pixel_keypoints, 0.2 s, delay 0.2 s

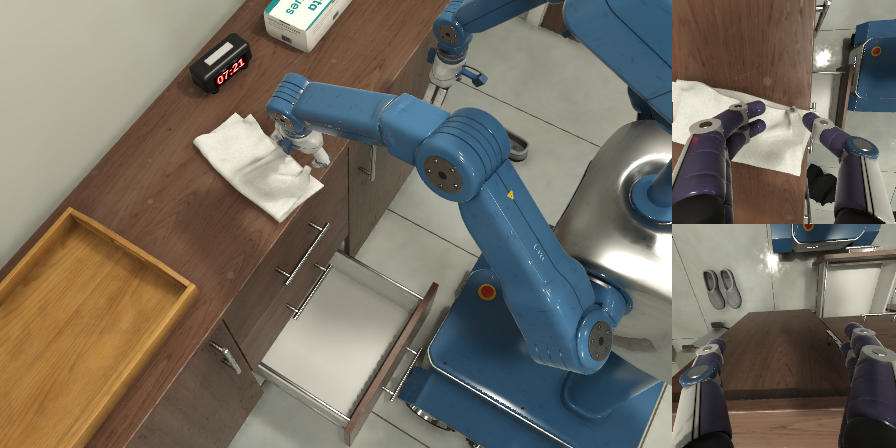R 229 -270 1412, 2 44 90, -54 76 -35, 126, tips 0 -75 146, 12 74 147, -12 74 147. L -63 -138 1274, 2 24 97, 81 57 -16, 40, tips 0 29 145, 12 -28 147, -12 -28 147. Camera 1955, -2 -44 -90

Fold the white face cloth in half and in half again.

R612259500i500500500m500500500 L461354494480404494453376495t500500499i500500500m500500500
